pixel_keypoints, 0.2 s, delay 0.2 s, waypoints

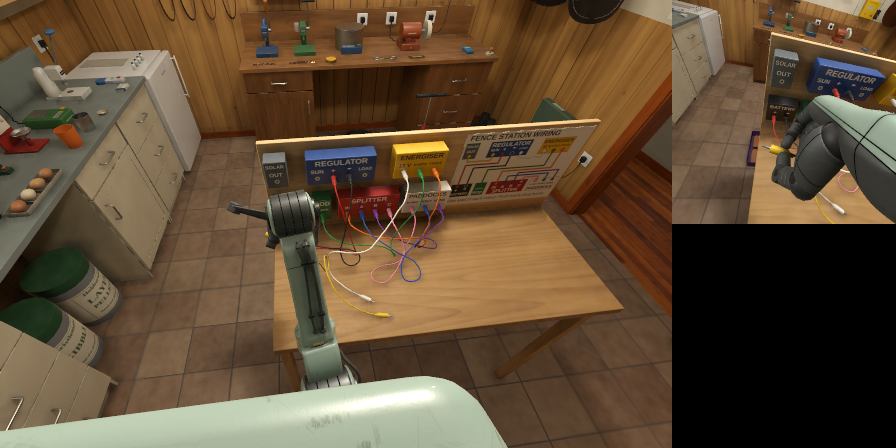R -149 32 739, -36 61 70, 21 -68 70, 0, tips 23 42 128, 25 67 131, 8 54 79, -14 51 70. Base. Head 83 48. Camera 847, 0 -67 -74

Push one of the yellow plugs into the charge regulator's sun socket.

R459456514445510509449499516t501504498i500495498m500500499r500500500 B499500500
